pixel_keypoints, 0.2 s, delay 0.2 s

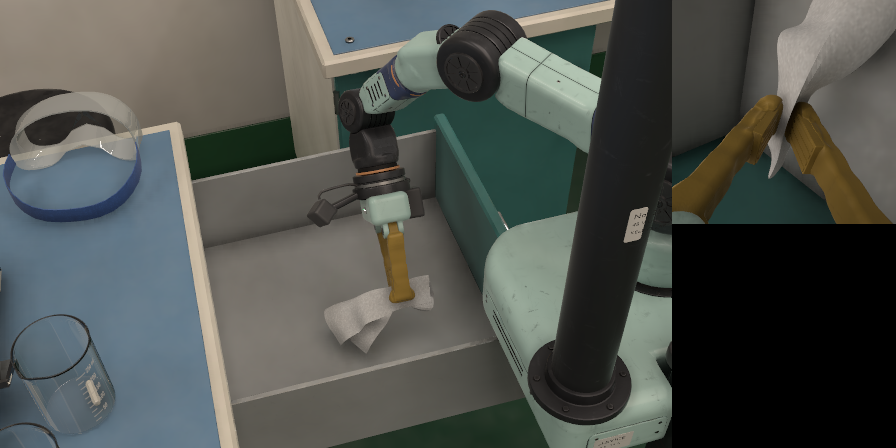R 78 81 1051, 18 98 10, -10 -9 99, 5. Camera 889, -7 -70 -71

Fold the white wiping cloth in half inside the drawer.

R551478504572623486567621491
